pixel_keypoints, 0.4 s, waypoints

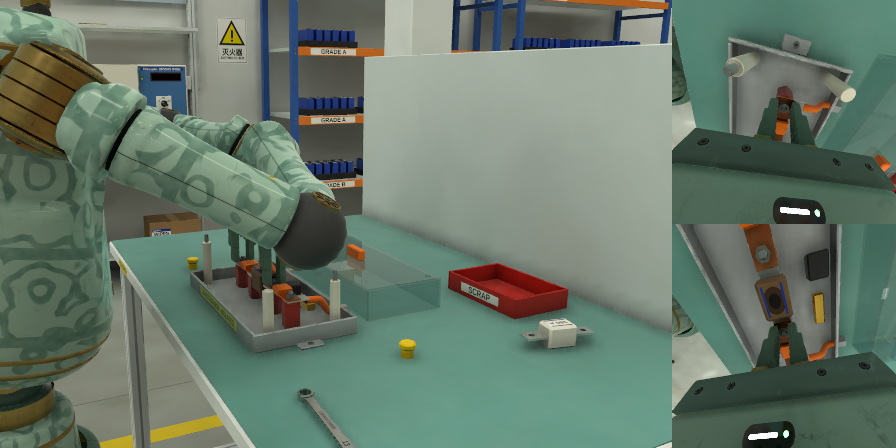R -102 86 1072, 0 98 22, 89 -10 44, 13. L -173 55 1206, -1 97 23, 89 -10 45, 18. Base. Camera 392, 0 -97 -22

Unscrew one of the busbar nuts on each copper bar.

R436462498423570502452568494 L405441497420536493394538502 B500500500
